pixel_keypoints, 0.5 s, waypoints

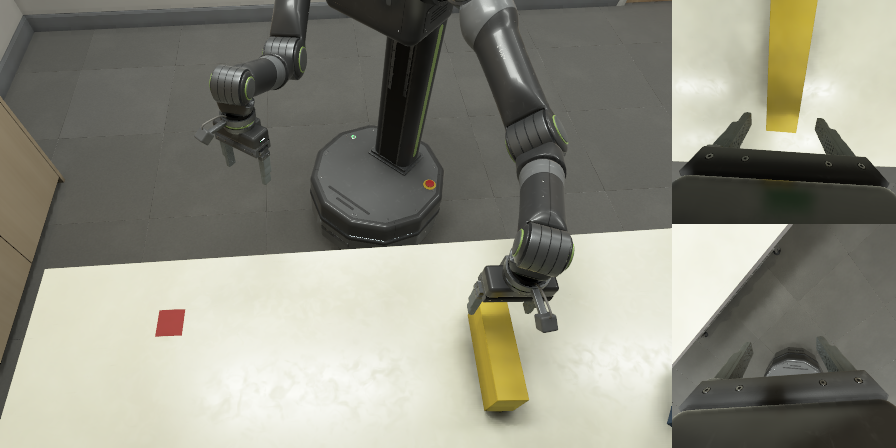R -193 -121 1024, 0 65 76, -83 -43 36, 92. L 298 150 848, 0 54 84, -100 2 -1, 92. Camera 1666, 0 -54 -84

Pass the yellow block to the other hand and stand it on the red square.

R403350500 L669609587
